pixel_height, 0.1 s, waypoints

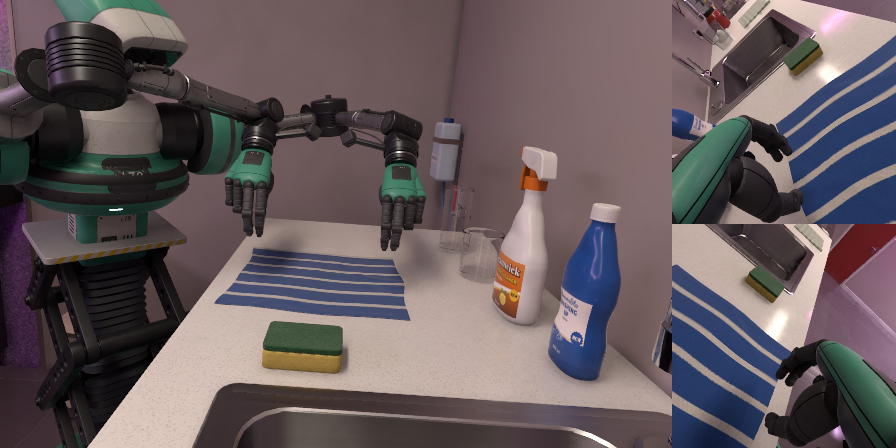R -128 212 799, 0 100 0, -3 0 -100, 40, tips 15 19 124, 24 74 125, 6 74 126, -10 40 66, -21 39 60. L 111 218 792, 0 100 0, 3 0 100, 41, tips 15 -19 124, 23 -74 126, 7 -75 125, -10 -40 66, -21 -39 60. Camera 304, 2 24 97, 100 -7 0

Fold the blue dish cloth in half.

R257229083500500501501t500500500i500500500m500500500r500501500l500500499 L388238085500501500501t500500500i500499500m499499500r500500498l500499500
